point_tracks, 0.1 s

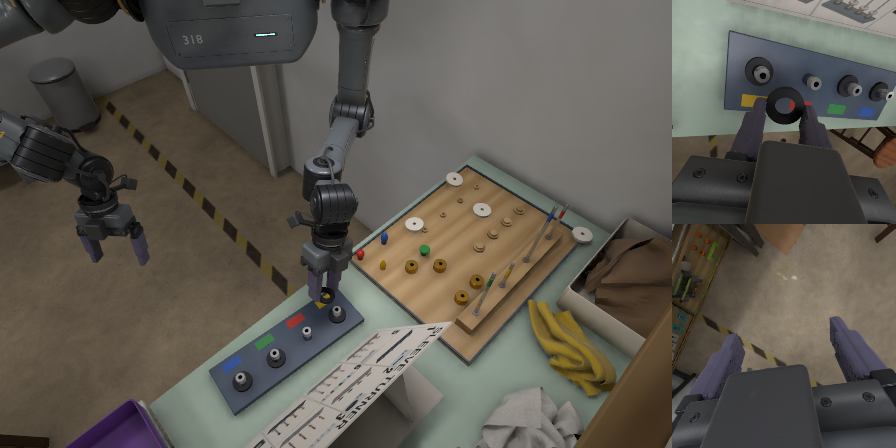R -464 69 915, 0 81 58, -100 -5 7, 94. L -26 135 885, -9 83 55, -75 31 -59, 38. Base. Camera 1632, -2 -64 -77
0: (101.3, 208.7, 0.845)
1: (144.8, 256.6, 0.911)
2: (93.8, 253.7, 0.919)
10: (327.5, 241.7, 0.819)
11: (311.6, 293.8, 0.868)
12: (333.0, 282.6, 0.902)
base: (0.000, 0.000, 0.000)

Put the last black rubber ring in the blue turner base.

0: (101.2, 208.8, 0.845)
1: (144.8, 256.6, 0.911)
2: (93.8, 253.7, 0.919)
10: (315.5, 261.9, 0.816)
11: (300.8, 312.2, 0.866)
12: (319.2, 303.0, 0.895)
